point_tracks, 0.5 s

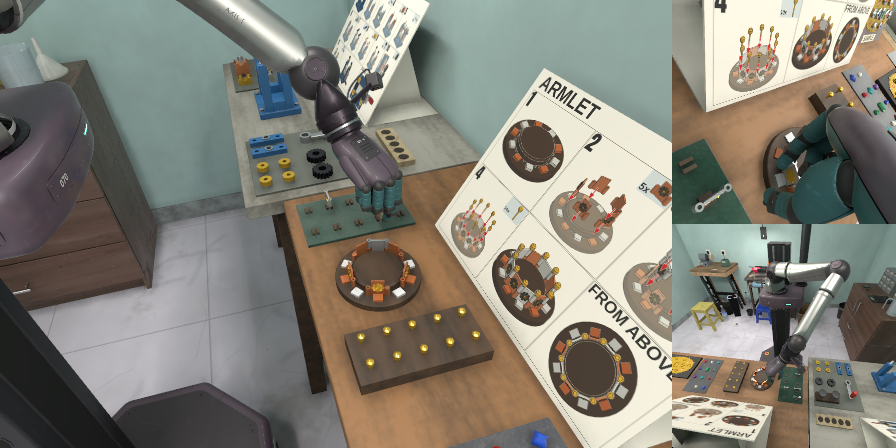R 70 -24 739, 6 76 65, 69 44 -57, 10, tips 15 29 125, 15 65 125, 7 43 74, -10 40 66, -21 39 60. Base. Camera 525, -7 -76 -64
0: (377.5, 145.5, 0.661)
1: (370.7, 204.8, 0.747)
2: (384.3, 212.4, 0.730)
3: (0.015, 0.029, 0.125)
4: (0.015, 0.065, 0.125)
5: (0.007, 0.043, 0.074)
6: (-0.010, 0.040, 0.066)
7: (-0.021, 0.039, 0.060)
base: (0.000, 0.000, 0.000)

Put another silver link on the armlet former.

0: (378.2, 134.8, 0.705)
1: (370.1, 197.3, 0.781)
2: (387.0, 194.5, 0.784)
5: (0.006, 0.044, 0.073)
